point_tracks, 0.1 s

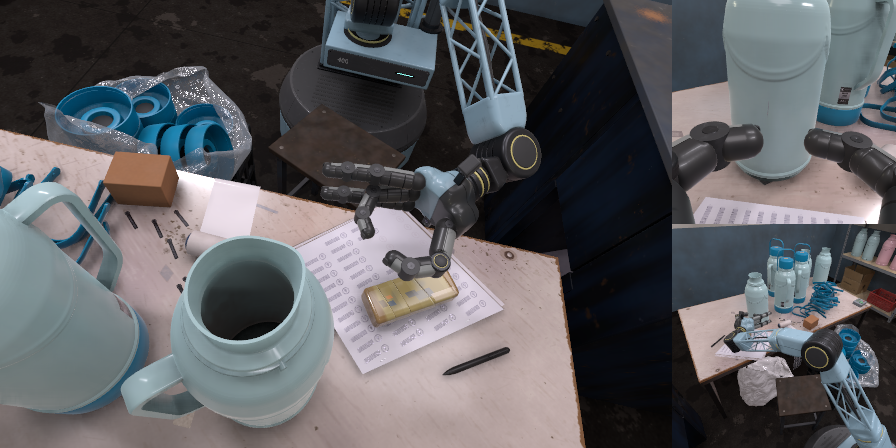R 56 33 508, -79 51 -33, -60 -73 33, 30, tips 0 -28 158, 30 125 157, 0 26 160, -30 124 157. Camera 1237, 12 -51 -85
0: (435.5, 204.1, 0.548)
1: (386.6, 260.2, 0.500)
2: (363.6, 233.3, 0.516)
3: (0.000, -0.028, 0.158)
4: (0.030, 0.125, 0.157)
5: (0.000, 0.026, 0.160)
6: (-0.030, 0.124, 0.157)

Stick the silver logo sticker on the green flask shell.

0: (438.3, 197.8, 0.544)
1: (390.4, 255.6, 0.497)
2: (366.2, 228.5, 0.513)
3: (0.000, -0.030, 0.158)
4: (0.030, 0.124, 0.157)
5: (0.000, 0.027, 0.160)
6: (-0.030, 0.125, 0.157)
